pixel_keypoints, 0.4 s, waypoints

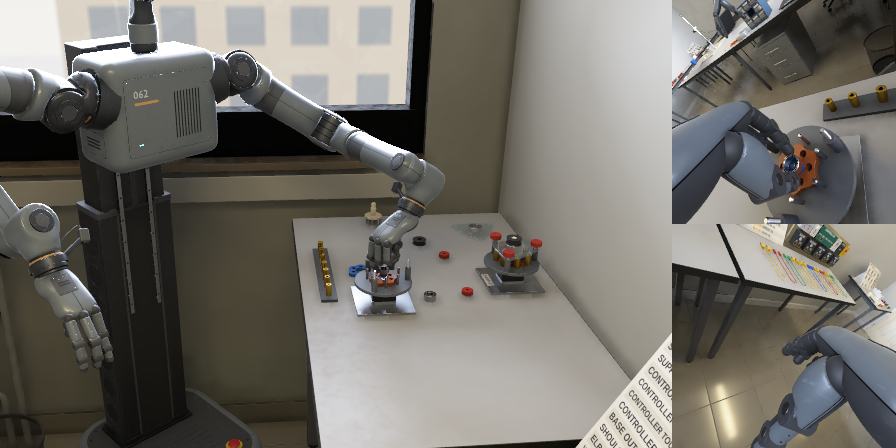R -440 210 1316, -1 92 40, 71 29 -64, 96, tips 17 -13 122, 29 106 123, 6 107 125, -18 107 121. L 114 99 1748, 0 92 39, 77 -25 59, 9, tips 17 -28 123, 25 -64 125, 6 -44 71, -13 -41 63. Base. Camera 883, 1 -92 -40

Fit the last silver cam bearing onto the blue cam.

R241588500t500500500i500500500 L549497502551565501544569503t500499500i500502500m500500501r500501501 B500500500
